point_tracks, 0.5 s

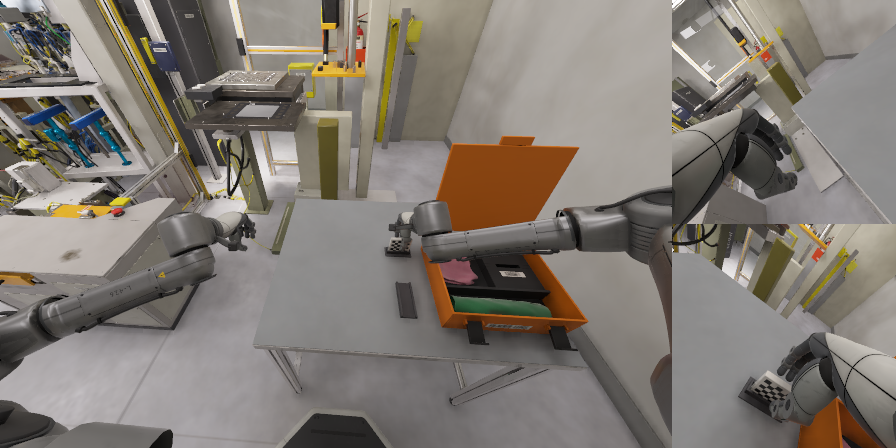R 219 55 754, 0 71 70, 7 -70 71, 38, tips 14 24 134, 25 78 135, 6 78 135, -11 79 131. L -271 52 682, 2 58 81, -13 81 -57, 27, tips 15 -29 134, 25 -72 135, 6 -72 135, -11 -72 132. Base. Camera 1452, 0 -71 -70
0: (408.3, 212.9, 0.670)
1: (401.2, 246.1, 0.734)
2: (398.8, 233.2, 0.775)
3: (0.014, 0.024, 0.134)
4: (0.025, 0.078, 0.135)
5: (0.006, 0.078, 0.135)
6: (-0.011, 0.079, 0.131)
10: (230.0, 216.0, 0.584)
11: (243.1, 246.7, 0.668)
12: (248.7, 233.5, 0.695)
13: (0.015, -0.029, 0.134)
14: (0.025, -0.072, 0.135)
15: (0.006, -0.072, 0.135)
16: (-0.011, -0.072, 0.132)
base: (0.000, 0.000, 0.000)

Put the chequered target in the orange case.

0: (408.2, 212.8, 0.670)
1: (400.8, 244.0, 0.740)
2: (399.1, 235.0, 0.769)
3: (0.016, 0.033, 0.134)
4: (0.025, 0.068, 0.135)
5: (0.006, 0.070, 0.135)
6: (-0.011, 0.068, 0.131)
10: (230.0, 216.0, 0.584)
11: (243.1, 246.7, 0.668)
12: (248.8, 233.4, 0.695)
15: (0.006, -0.073, 0.135)
16: (-0.011, -0.072, 0.131)
